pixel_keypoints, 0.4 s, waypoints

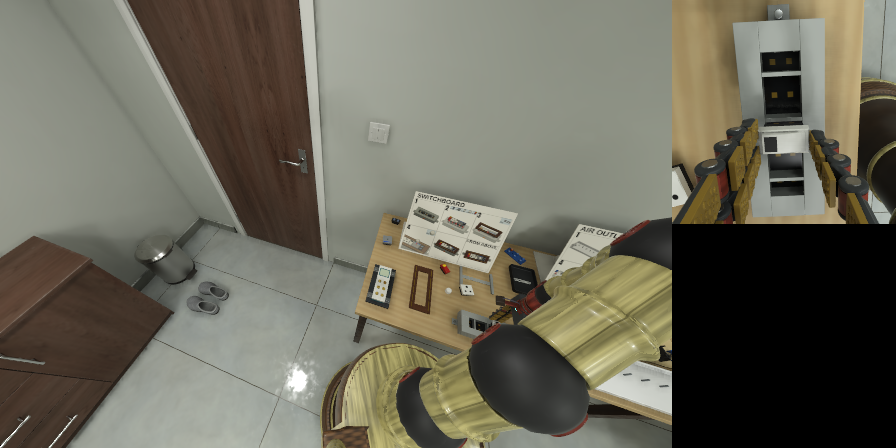R 598 373 821, 1 64 77, -34 72 -60, 44. Base. Camera 1742, 0 -64 -77

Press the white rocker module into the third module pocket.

R680635505659640501661661509 B500500500
